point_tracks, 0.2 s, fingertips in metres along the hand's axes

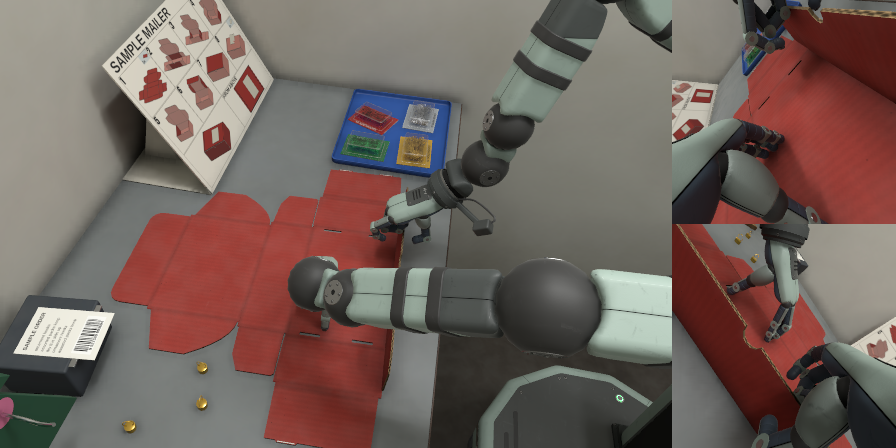R 105 31 912, -12 68 73, -99 -7 -10, 28, tips 13 11 90, 13 68 91, 5 37 62, -8 34 56. L -16 122 883, -2 67 75, -2 74 -67, 81, tips 12 11 103, 18 -89 104, 4 -90 105, -11 -90 102. Base. Camera 1504, 2 -68 -73
0: (413.2, 190.1, 0.825)
1: (411.0, 242.0, 0.914)
2: (383.2, 240.2, 0.909)
3 thumb: (0.013, 0.011, 0.090)
4 index: (0.013, 0.068, 0.091)
5 middle: (0.005, 0.037, 0.062)
6 ring: (-0.008, 0.034, 0.056)
10: (325.6, 251.4, 0.794)
11: (324.2, 323.8, 0.850)
12: (325.9, 272.5, 0.917)
13 thumb: (0.012, 0.011, 0.103)
14 index: (0.018, -0.089, 0.104)
15 middle: (0.004, -0.090, 0.105)
16 ring: (-0.011, -0.090, 0.102)
base: (0.000, 0.000, 0.000)

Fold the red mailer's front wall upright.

0: (408.4, 189.2, 0.825)
1: (407.3, 241.4, 0.914)
2: (379.5, 239.0, 0.910)
3 thumb: (0.013, 0.012, 0.090)
4 index: (0.013, 0.067, 0.091)
10: (326.2, 254.0, 0.798)
11: (325.2, 326.6, 0.852)
12: (327.0, 275.8, 0.920)
13 thumb: (0.013, 0.010, 0.103)
15 middle: (0.004, -0.084, 0.107)
